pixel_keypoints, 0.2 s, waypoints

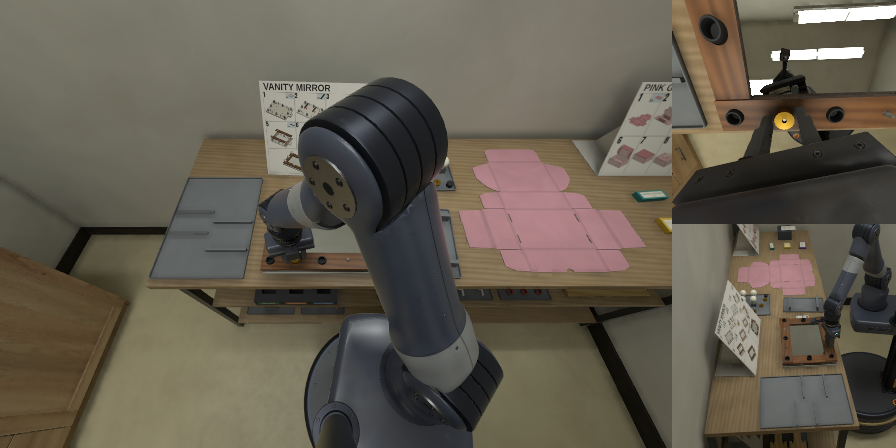R -112 91 712, -1 53 85, 97 -22 14, 35. Base. Camera 1515, 0 -53 -85

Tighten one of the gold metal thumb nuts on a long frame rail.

R452516501449555495467541506 B500500500
